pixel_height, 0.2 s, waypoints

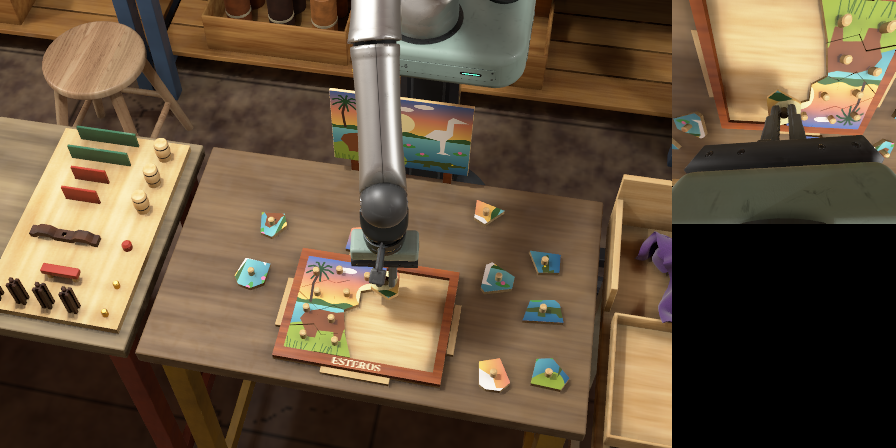R 17 1415 883, 0 100 0, -100 0 7, 11. Base. Camera 1480, -4 81 58, 100 5 0

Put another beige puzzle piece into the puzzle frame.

R375287057500500500498 B500500500
